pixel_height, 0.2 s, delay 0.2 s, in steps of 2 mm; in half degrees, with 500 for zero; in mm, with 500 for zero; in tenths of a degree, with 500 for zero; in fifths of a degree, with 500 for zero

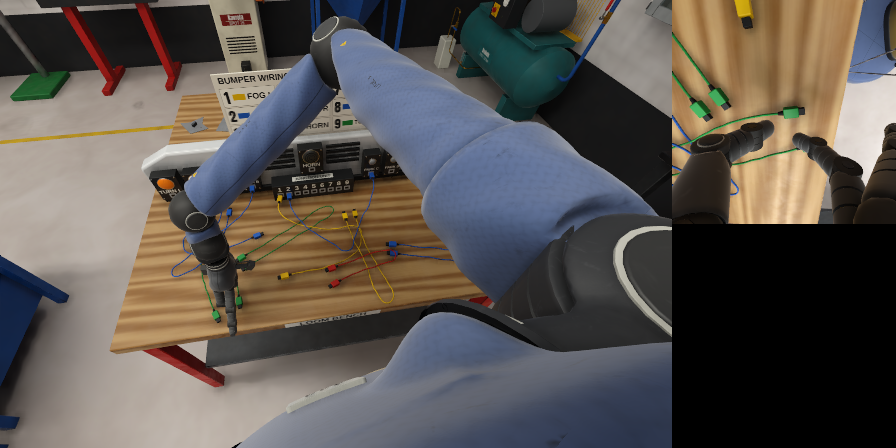R -309 828 377, -7 100 2, 11 3 -99, 76, tips 0 -24 176, 15 126 155, -15 23 178. Base. Head -30 53. Camera 1755, 0 80 60, 100 0 0

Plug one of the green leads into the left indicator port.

R231287464500435502499t500500500i500500500m500500500 B500500500
